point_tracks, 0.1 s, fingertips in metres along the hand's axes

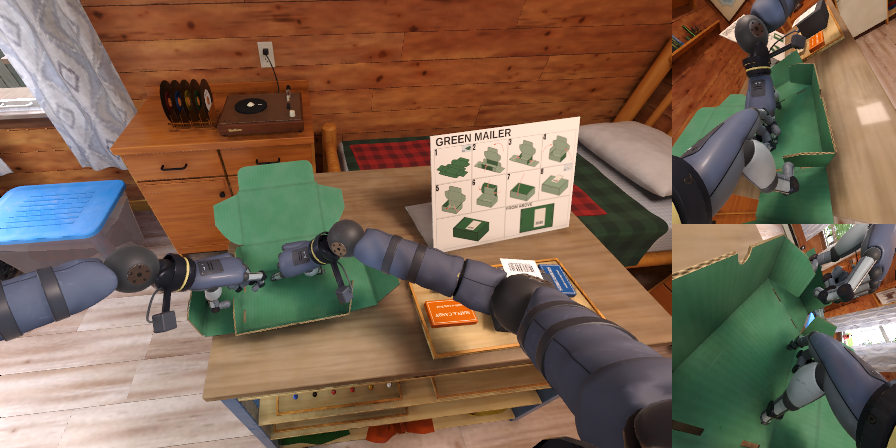R -95 124 744, -8 36 93, -98 12 -13, 73, tips 15 -13 123, 15 106 123, 7 43 74, -10 40 66, -21 39 60. L -194 155 631, 12 64 76, -86 45 -25, 30, tips 16 -16 107, 16 -78 107, 6 -43 74, -10 -40 66, -22 -39 59. Base. Head -12 46. Camera 633, 0 -70 -72
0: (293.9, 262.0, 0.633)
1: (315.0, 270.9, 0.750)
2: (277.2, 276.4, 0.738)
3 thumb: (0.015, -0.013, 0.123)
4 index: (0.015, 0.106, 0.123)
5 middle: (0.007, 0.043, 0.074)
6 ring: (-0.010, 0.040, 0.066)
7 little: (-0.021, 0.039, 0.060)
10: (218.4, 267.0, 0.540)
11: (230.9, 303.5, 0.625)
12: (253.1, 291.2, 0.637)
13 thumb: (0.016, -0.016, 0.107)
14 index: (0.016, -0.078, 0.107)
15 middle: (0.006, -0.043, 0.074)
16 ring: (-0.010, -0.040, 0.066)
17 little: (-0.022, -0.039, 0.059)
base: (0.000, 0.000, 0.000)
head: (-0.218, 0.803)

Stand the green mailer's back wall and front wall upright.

0: (295.3, 267.4, 0.648)
1: (314.2, 276.4, 0.763)
2: (283.1, 281.7, 0.754)
3 thumb: (0.022, 0.001, 0.127)
4 index: (0.023, 0.092, 0.127)
10: (209.6, 255.8, 0.518)
11: (223.6, 295.6, 0.603)
12: (247.0, 283.1, 0.615)
15 middle: (0.006, -0.044, 0.074)
17 little: (-0.021, -0.039, 0.059)
